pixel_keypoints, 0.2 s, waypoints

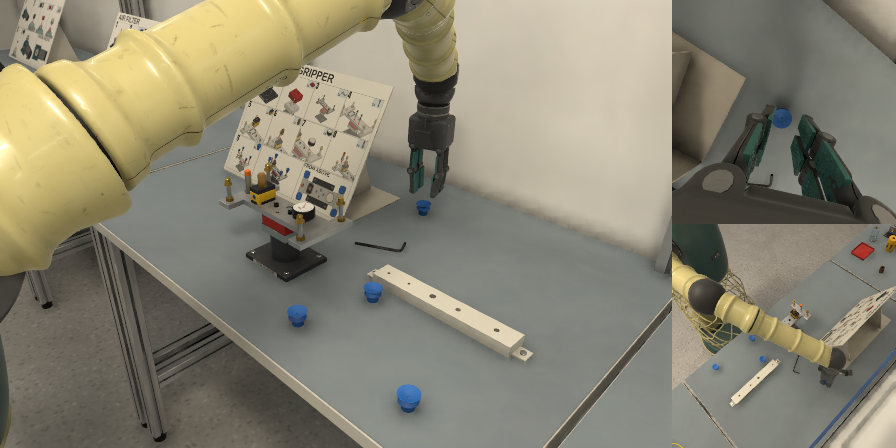R 190 -85 1188, 0 88 48, 87 24 -44, 32. Camera 576, -1 -87 -48

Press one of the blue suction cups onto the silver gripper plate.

R592361505576438505599446505
